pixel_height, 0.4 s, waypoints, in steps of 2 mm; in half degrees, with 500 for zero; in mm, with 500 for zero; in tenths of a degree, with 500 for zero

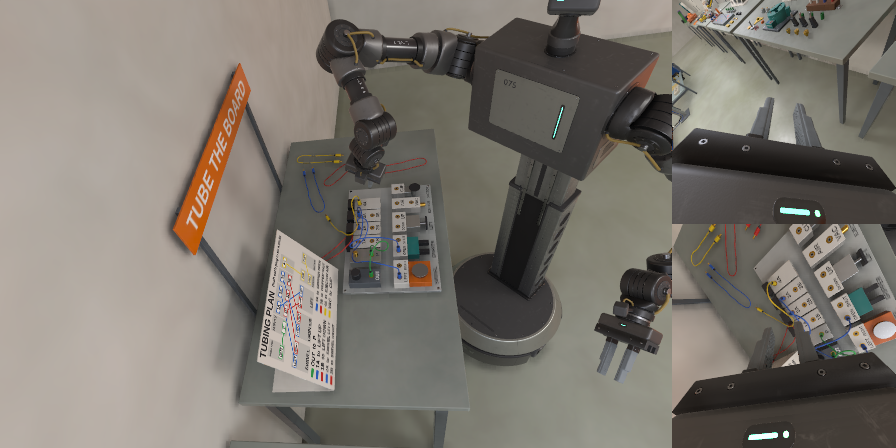R -71 902 892, -12 92 36, 87 27 -40, 28. L 441 997 299, -49 45 -75, -47 59 66, 28. Base. Camera 2083, -14 77 62, 98 18 0

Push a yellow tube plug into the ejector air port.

R346188555497593548500 L611372543500500500500 B500500500
